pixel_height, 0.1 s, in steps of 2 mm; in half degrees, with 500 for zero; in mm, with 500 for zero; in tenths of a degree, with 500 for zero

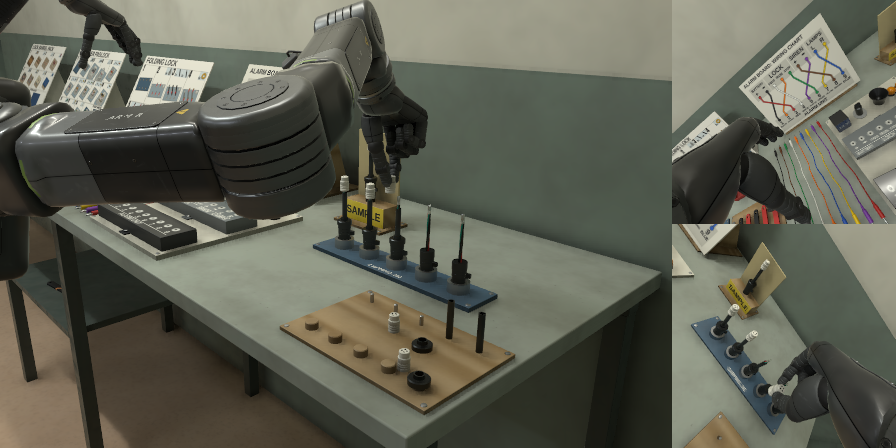R 79 221 866, 11 99 -7, 51 1 86, 2, tips 16 35 124, 16 59 125, 7 45 62, -10 42 56, -22 42 51. L -467 93 1321, 0 100 0, -74 0 -68, 96, tips 15 12 123, 21 -106 124, 4 -106 125, -13 -107 122, -28 -104 102. Base. Camera 1197, 0 32 95, 100 0 0

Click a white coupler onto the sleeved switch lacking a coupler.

R395163491500500499498t501509497i501491497m500500500r500500500l500500500 L110060552500500500500 B500500500
